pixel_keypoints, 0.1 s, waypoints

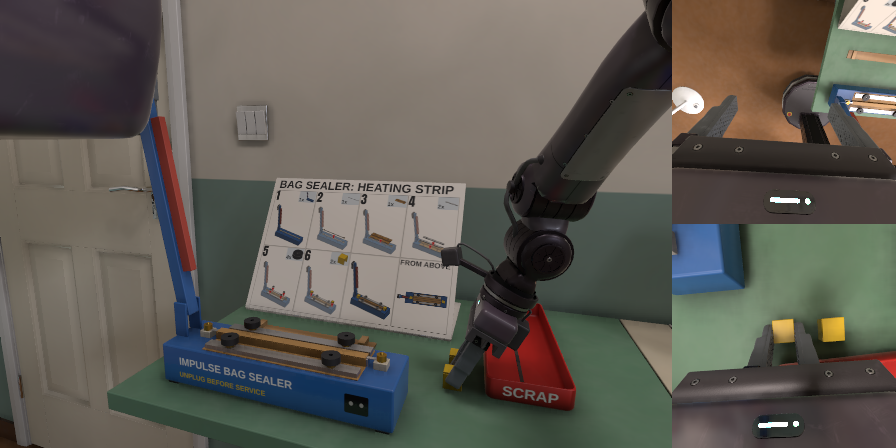R 172 210 603, -40 86 31, 36 -17 92, 23. L -387 -207 778, 0 98 18, 94 6 -33, 110. Base. Camera 341, 0 -98 -18

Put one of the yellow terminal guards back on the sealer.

R659561483614676489617659481 L284227500318329500263332500 B500500500
